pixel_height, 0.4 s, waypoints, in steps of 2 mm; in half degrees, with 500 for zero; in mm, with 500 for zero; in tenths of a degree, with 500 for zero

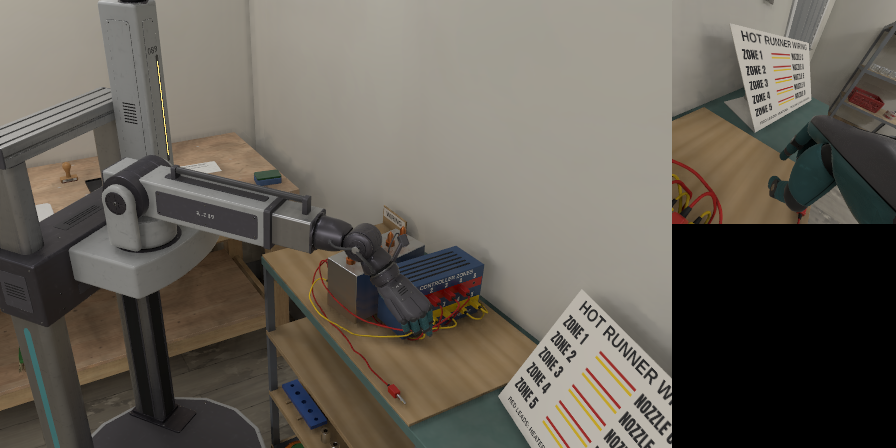R 197 886 1157, 28 94 20, 58 0 -82, 11, tips 15 27 121, 15 69 123, 6 36 87, -9 31 78, -18 32 70. Base. Camera 1884, 1 48 88, 100 -1 0

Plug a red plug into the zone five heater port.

R415335493500549500499t500500500i499500500m501500500r501499499l500500500 B500500500
